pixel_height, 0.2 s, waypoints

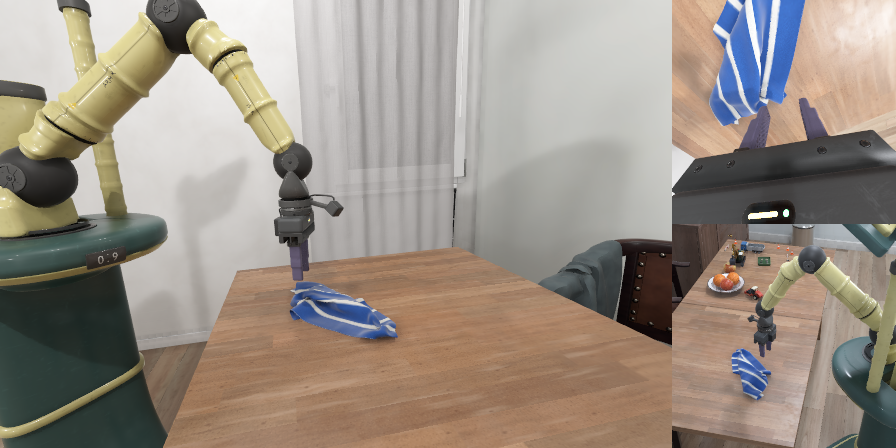R -86 221 601, -1 100 0, -14 0 -99, 42. Camera 339, -1 21 98, 100 5 0

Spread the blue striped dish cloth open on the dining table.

R303275103500515500495
